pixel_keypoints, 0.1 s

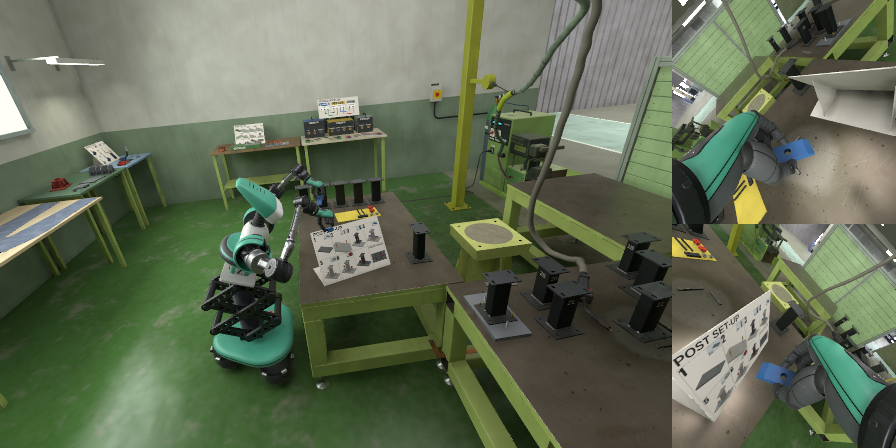R -41 22 1611, 17 86 48, 87 -36 34, 11, tips 15 29 124, 15 66 125, 6 45 63, -10 43 56, -22 42 51. L -101 -160 1993, 19 89 41, -96 8 27, 12, tips 16 -28 124, 16 -65 125, 6 -45 63, -10 -43 55, -22 -42 51. Base. Camera 1075, -8 -89 -44

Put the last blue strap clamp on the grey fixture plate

R486474499489506501493504498t502520493i503480493m500499500r500500500l501499501 L479433499482461498483460501t502479493i503521493m500500500r500500500l501500501 B499469501
